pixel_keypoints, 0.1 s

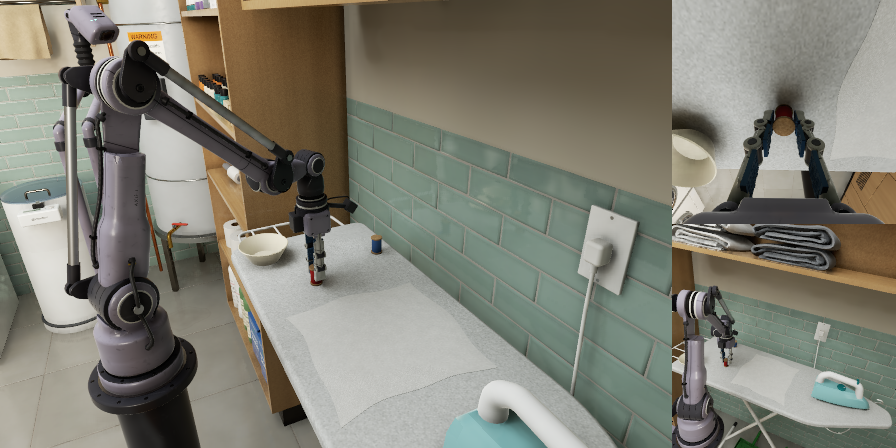R -43 96 1008, 4 90 42, 41 37 -83, 26. Camera 1426, -4 -91 -42

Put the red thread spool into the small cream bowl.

R475470489477544479480550500
